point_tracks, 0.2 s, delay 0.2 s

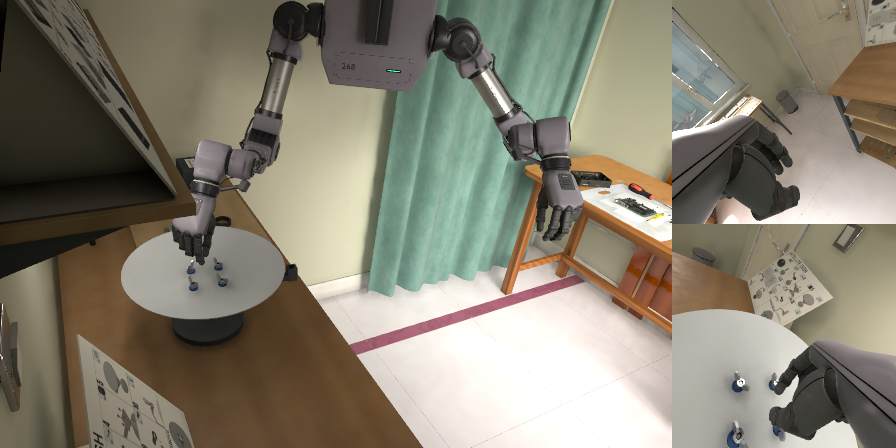R -304 72 1145, -8 84 53, -25 50 -83, 6, tips 15 31 124, 22 61 125, 5 44 74, -11 40 66, -27 38 60. L 477 16 1154, -9 86 50, -15 -51 85, 23, tips 15 -28 124, 22 -66 125, 5 -65 125, -11 -40 66, -27 -38 60. Base. Camera 857, 9 -86 -50
0: (197.7, 209.3, 1.081)
1: (203.7, 251.5, 1.156)
2: (198.2, 257.8, 1.134)
3: (0.015, 0.031, 0.124)
4: (0.022, 0.061, 0.125)
5: (0.005, 0.044, 0.074)
6: (-0.011, 0.040, 0.066)
7: (-0.027, 0.038, 0.060)
10: (560.3, 182.7, 1.094)
11: (539.3, 225.2, 1.172)
12: (548.7, 235.0, 1.136)
13: (0.015, -0.028, 0.124)
14: (0.022, -0.066, 0.125)
15: (0.005, -0.065, 0.125)
16: (-0.011, -0.040, 0.066)
17: (-0.027, -0.038, 0.060)
base: (0.000, 0.000, 0.000)

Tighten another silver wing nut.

0: (186.4, 207.4, 1.094)
1: (187.8, 249.7, 1.166)
2: (191.7, 255.7, 1.148)
3: (0.015, 0.032, 0.124)
4: (0.022, 0.062, 0.125)
10: (560.4, 182.7, 1.094)
11: (539.4, 225.2, 1.172)
12: (548.9, 235.0, 1.135)
16: (-0.012, -0.040, 0.066)
